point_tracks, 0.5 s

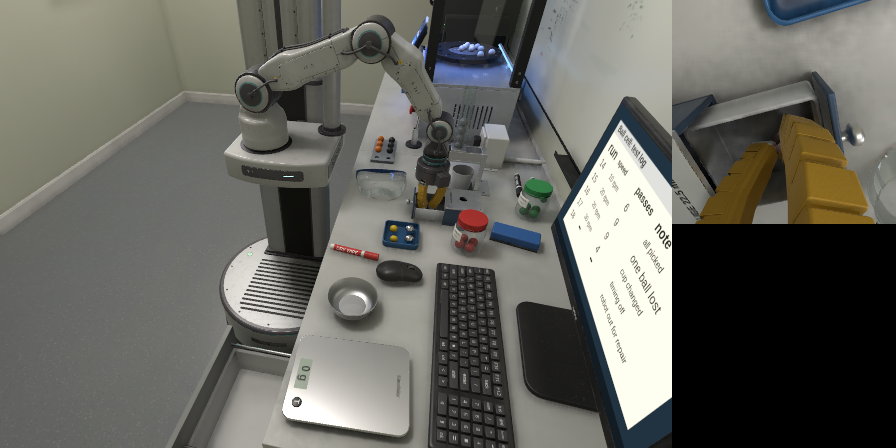R 263 -54 1105, 0 78 63, -98 -13 16, 12. Camera 1397, 0 -78 -63
0: (431.4, 169.0, 1.030)
1: (430.4, 205.3, 1.103)
2: (419.4, 204.0, 1.108)

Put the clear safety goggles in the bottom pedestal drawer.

0: (431.5, 168.9, 1.029)
1: (432.2, 205.4, 1.101)
2: (417.8, 203.8, 1.108)
